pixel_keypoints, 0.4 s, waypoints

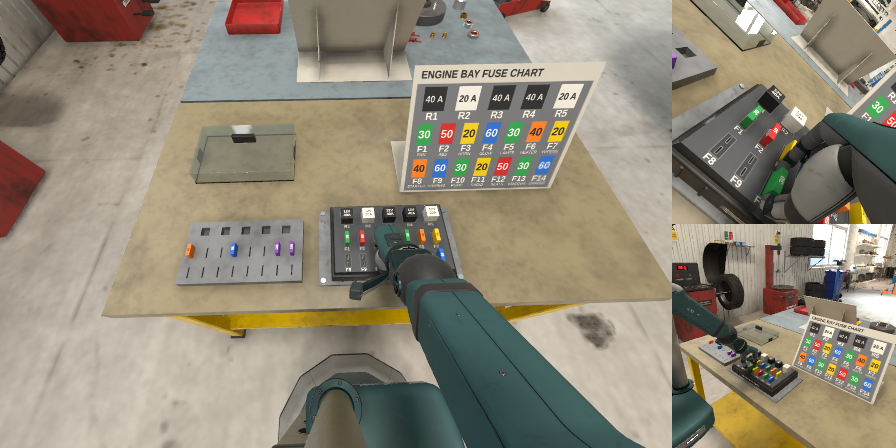R 95 73 578, 0 47 88, -4 -88 47, 16, tips 15 26 124, 15 68 126, 7 45 63. Base. Head 88 62. Camera 612, 0 -47 -88

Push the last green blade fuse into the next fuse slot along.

R555493446545548452544520459t500497500i500503500m500500501 B500500500
